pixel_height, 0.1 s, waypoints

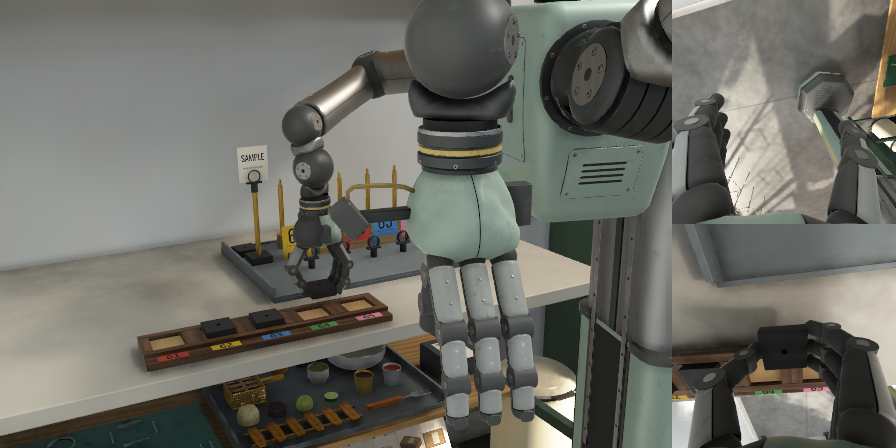R -48 476 1278, 1 100 1, 91 -1 40, 46, tips 0 -32 144, 23 31 146, 0 31 146, -23 31 146. L 86 243 494, 0 100 0, -14 0 99, 126, tips 0 76 145, 23 -74 147, 0 -74 147, -23 -74 147. Base. Camera 527, -1 27 96, 100 3 0

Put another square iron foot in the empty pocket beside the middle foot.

R316288051499502499486t500533487i500480495m500481495r500481495 L456352284500500500500 B500500500
